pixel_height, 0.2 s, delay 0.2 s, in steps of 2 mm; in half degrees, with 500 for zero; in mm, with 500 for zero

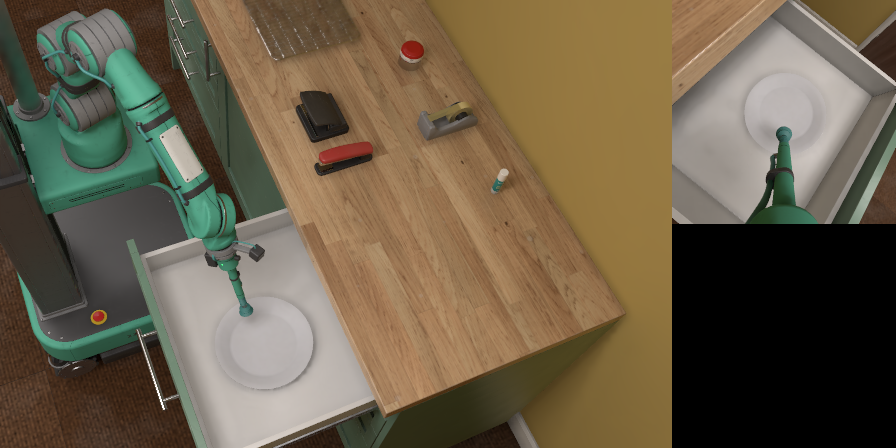R -41 1639 691, 24 93 -27, -32 -18 -93, 40. Camera 2485, 9 87 49, 100 -10 0

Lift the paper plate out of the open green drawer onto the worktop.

R250320406500500500500
